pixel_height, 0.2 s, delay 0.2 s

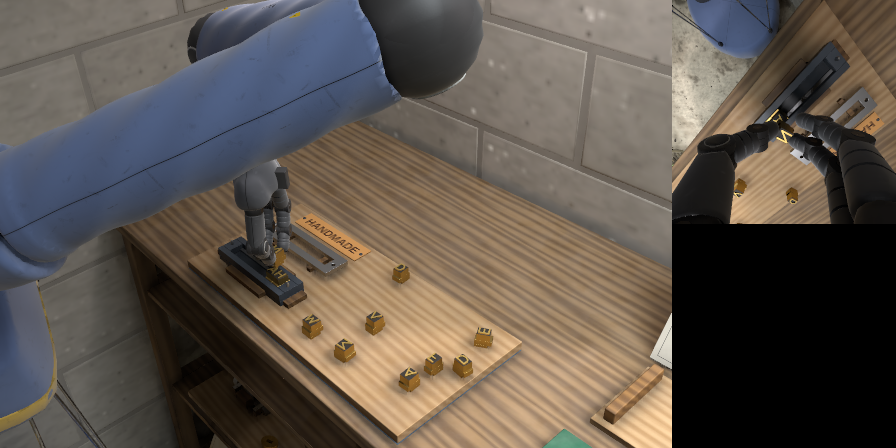R -151 730 1000, 5 100 5, 18 -6 98, 16, tips 0 -18 176, 15 24 178, -15 17 179. Camera 829, -4 57 82, 100 6 0

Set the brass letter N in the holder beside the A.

R258245089501526500485t500506498i500501500m500492497
